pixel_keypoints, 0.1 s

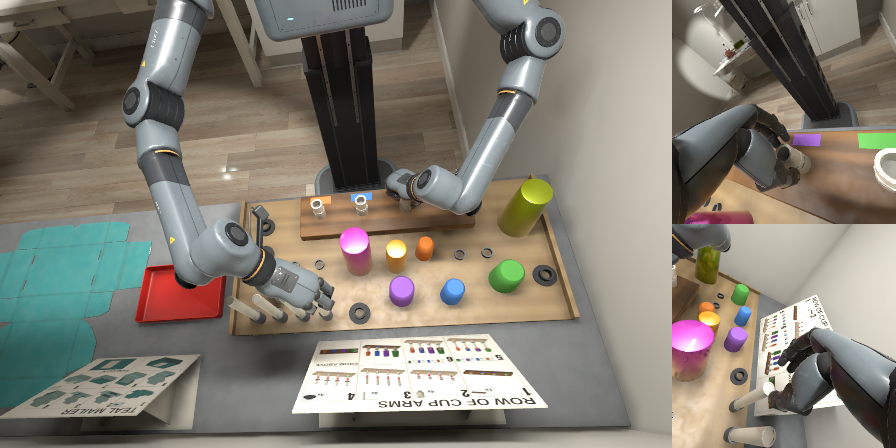R -50 137 712, 14 43 89, 90 32 -30, 40, tips 17 19 123, 26 75 125, 6 75 125, -13 40 67. L 184 -73 947, 14 43 89, 61 67 -42, 42, tips 17 -18 124, 26 -76 124, 6 -76 125, -13 -40 67. Base. Camera 948, -14 -43 -89

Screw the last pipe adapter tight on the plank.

R460574500t500500500i500499500m500500500r500500501 L569420500578463505559454495t499500500i500500500m500499499r500500500 B500500500
